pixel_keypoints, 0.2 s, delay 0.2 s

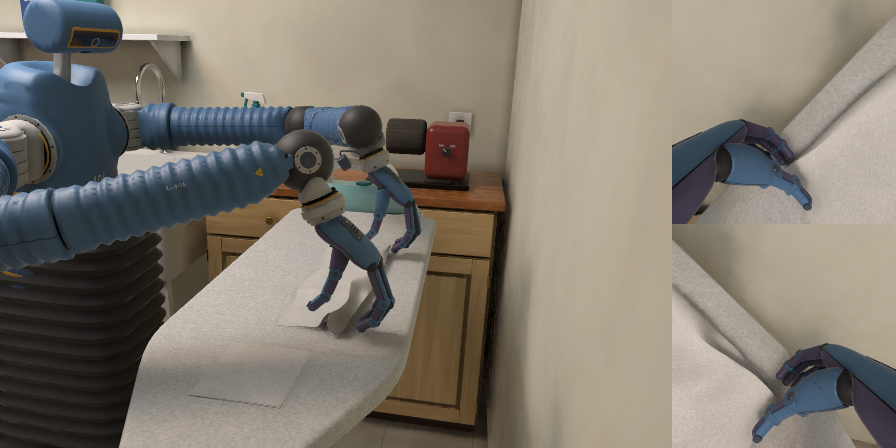R 5 130 903, -22 92 32, 94 29 -16, 65, tips 15 1 143, 23 81 142, 6 82 142, -11 82 138. L 92 34 1226, -22 92 33, -94 -28 17, 49, tips 15 -9 144, 23 -74 142, 6 -74 142, -11 -74 137. Camera 1294, 2 -96 -29

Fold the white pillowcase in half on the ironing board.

R522507494480605494531629494t499500499i500500500m500500500r500500500 L557438499528513499563528498t500501500i500500500m500500500r500500500
